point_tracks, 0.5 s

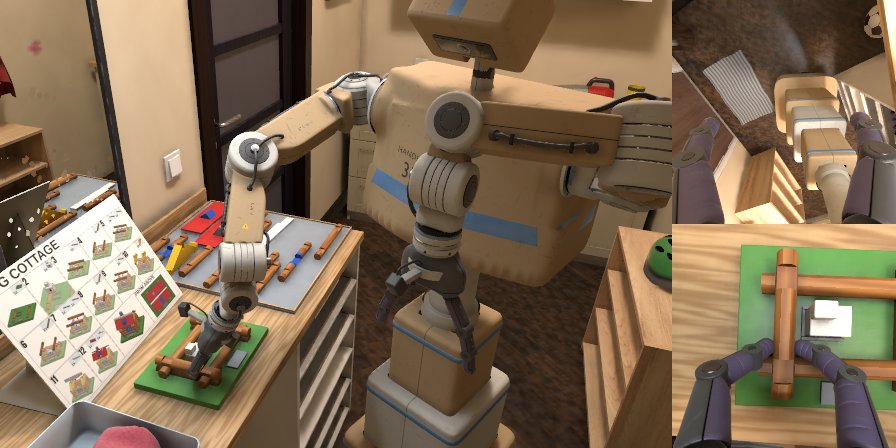R -278 290 1117, -43 73 53, 29 -44 85, 17, tips 0 -17 146, 0 17 146. L 123 159 773, -3 88 48, -72 -35 60, 126, tips 0 75 146, 0 -74 147. Base. Camera 841, 3 -88 -48
0: (217.0, 329.1, 1.054)
1: (193.3, 372.5, 1.101)
2: (202.4, 360.3, 1.133)
3: (0.000, -0.017, 0.146)
4: (0.000, 0.017, 0.146)
10: (432.4, 264.0, 0.716)
11: (382.4, 313.0, 0.817)
12: (468.0, 362.1, 0.730)
13: (0.000, 0.075, 0.146)
14: (0.000, -0.074, 0.147)
base: (0.000, 0.000, 0.000)

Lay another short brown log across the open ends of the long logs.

0: (217.1, 330.3, 1.055)
1: (192.8, 374.3, 1.101)
2: (203.0, 360.8, 1.136)
3: (0.000, -0.020, 0.146)
4: (0.000, 0.020, 0.146)
10: (432.2, 263.9, 0.716)
11: (382.3, 313.0, 0.817)
12: (467.9, 362.0, 0.730)
